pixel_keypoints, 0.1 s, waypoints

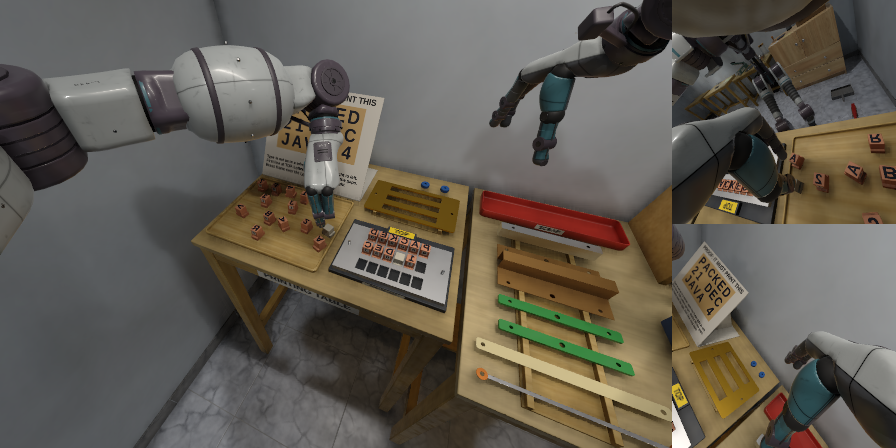R 343 -166 487, 0 70 72, -5 -71 70, 119, tips 21 -14 152, 30 130 154, 6 130 154. L -33 -25 586, 1 70 71, -9 -71 70, 14, tips 22 -34 153, 23 -83 155, 8 -54 93. Base. Head -3 46. Camera 487, 0 -70 -72

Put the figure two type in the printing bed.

R719258500703397501662343500t500500500i500500500m500500500 L472412510478470513474489506t500500500i500500500m500500500 B500500500 E499500
